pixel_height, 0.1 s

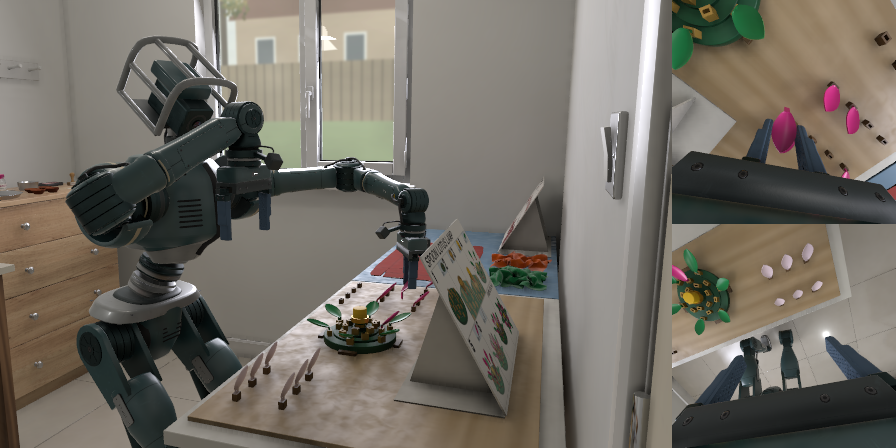R -173 201 1111, 0 100 0, -48 0 -88, 110. L 186 401 1446, -3 100 0, -17 0 98, 31. Base. Camera 496, 0 17 99, 100 0 0

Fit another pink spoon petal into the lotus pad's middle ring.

R245228295 L399285100500472499495 B500500500
